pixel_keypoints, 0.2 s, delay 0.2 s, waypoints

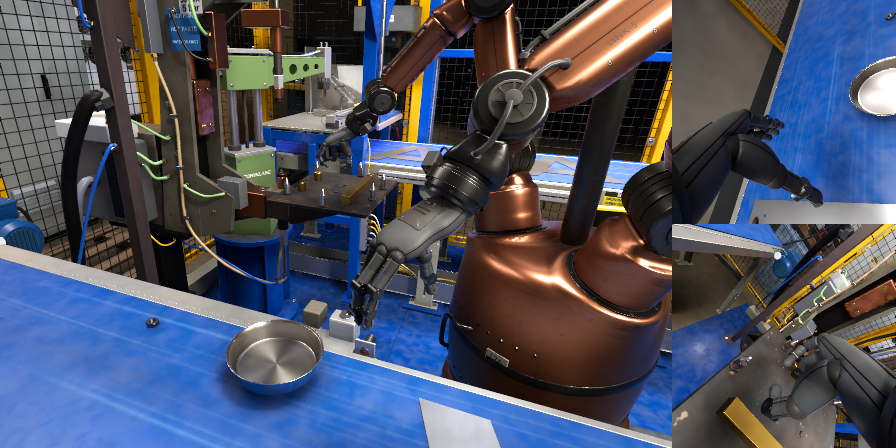R -5 -144 1063, -3 92 39, -96 -14 26, 16, tips 13 18 90, 14 58 90, 5 36 61, -8 34 55. L 64 79 436, -2 92 39, 88 -17 45, 81, tips 13 10 103, 18 -89 104, 3 -89 105, -11 -90 102. Camera 463, 2 -92 -38

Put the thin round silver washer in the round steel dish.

R506345536512414528498410540t500498500i499504501m500500501r500500502 L625462316646625346564671327
